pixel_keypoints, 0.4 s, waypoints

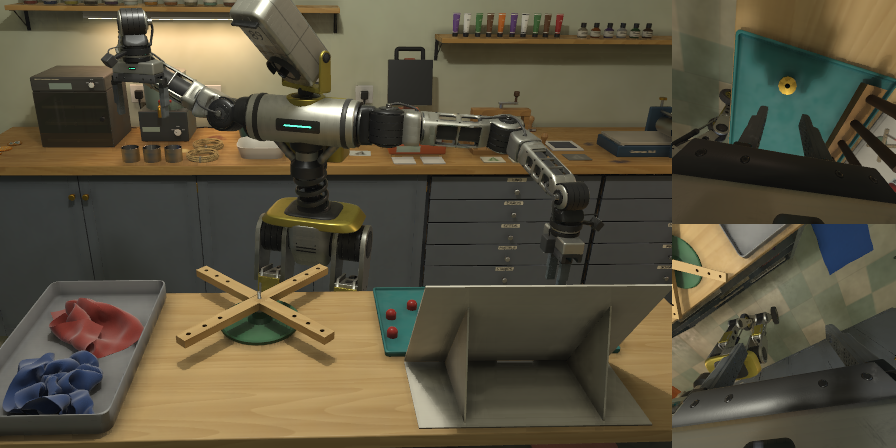R -475 -278 1490, -1 92 40, -97 -12 23, 110. L 509 130 1407, -2 91 41, 8 41 -91, 44. Base. Camera 761, 1 -91 -40

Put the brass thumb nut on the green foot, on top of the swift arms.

R302256500 L737516504734596503723576503 B500500500
